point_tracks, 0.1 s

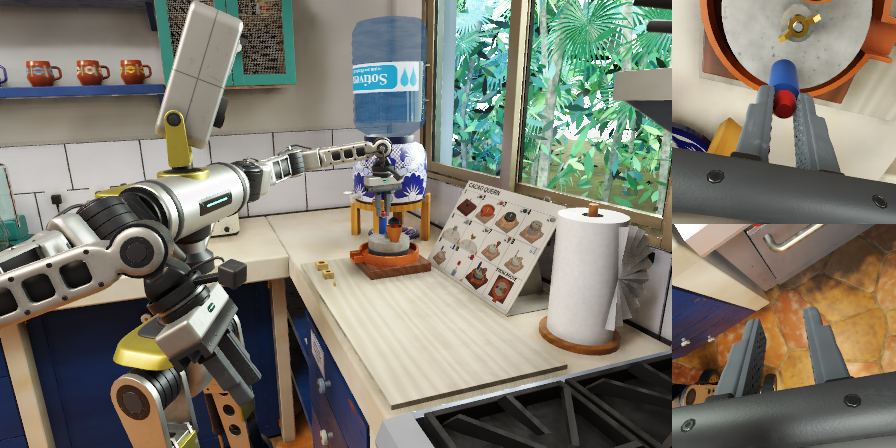R -112 199 556, 53 82 20, -5 27 -96, 31. L 152 -37 1442, 4 96 27, -95 12 -28, 17. Base. Camera 531, -4 -96 -27
0: (187.5, 307.0, 0.532)
1: (249.8, 370.9, 0.580)
2: (239.8, 395.7, 0.531)
10: (381.5, 174.7, 1.410)
11: (376.6, 212.1, 1.437)
12: (387.1, 210.8, 1.447)
base: (0.000, 0.000, 0.000)

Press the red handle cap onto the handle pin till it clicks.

0: (188.4, 306.4, 0.532)
1: (250.4, 370.4, 0.580)
2: (240.5, 395.0, 0.532)
10: (382.0, 175.2, 1.411)
11: (372.3, 213.1, 1.433)
12: (392.2, 210.9, 1.453)
